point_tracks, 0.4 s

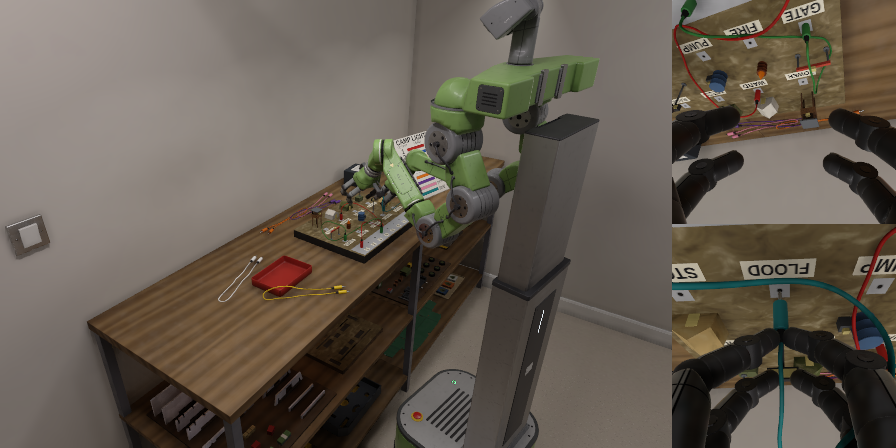R 189 -100 1948, -46 57 68, -60 36 -71, 1, tips 18 -10 146, 18 7 146, -18 12 148, -18 -11 148. L 74 -102 1691, -31 51 80, -83 26 -49, 60, tips 19 38 139, 18 -38 139, -18 -38 139, -18 38 138. Base. Camera 921, 0 -89 -47
0: (396.5, 180.9, 1.866)
1: (381.9, 198.2, 1.955)
2: (379.2, 199.8, 1.940)
3: (0.018, -0.010, 0.146)
4: (0.018, 0.007, 0.146)
5: (-0.018, 0.012, 0.148)
6: (-0.018, -0.011, 0.148)
10: (367.7, 175.2, 1.594)
11: (346.4, 197.4, 1.671)
12: (364.3, 192.2, 1.710)
13: (0.019, 0.038, 0.139)
14: (0.018, -0.038, 0.139)
15: (-0.018, -0.038, 0.139)
16: (-0.018, 0.038, 0.138)
base: (0.000, 0.000, 0.000)

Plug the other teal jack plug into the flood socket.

0: (396.6, 182.8, 1.871)
1: (381.3, 199.3, 1.960)
2: (378.7, 200.9, 1.946)
3: (0.018, -0.002, 0.142)
4: (0.018, -0.006, 0.141)
6: (-0.018, -0.011, 0.147)
10: (367.8, 175.2, 1.594)
11: (346.4, 197.3, 1.671)
12: (364.4, 192.1, 1.710)
15: (-0.018, -0.039, 0.139)
16: (-0.018, 0.038, 0.139)
